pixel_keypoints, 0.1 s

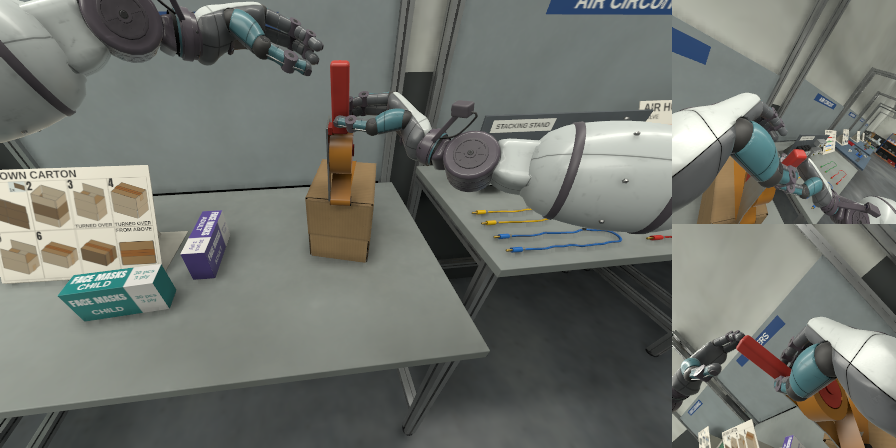R 17 -214 521, -99 -3 16, 11 -81 57, 16, tips 23 40 153, 30 77 154, 6 75 153. L -51 -288 448, 92 34 21, -14 76 -63, 61, tips 21 -17 153, 30 -99 155, 6 -99 154. Base. Head 0 38. Camera 569, 0 -79 -62

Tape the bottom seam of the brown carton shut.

R569334499507342508508333490t495527490i500482493m500493497 L404204511468265514477242499t500495500i500505500m500505500 B500500500 E501500
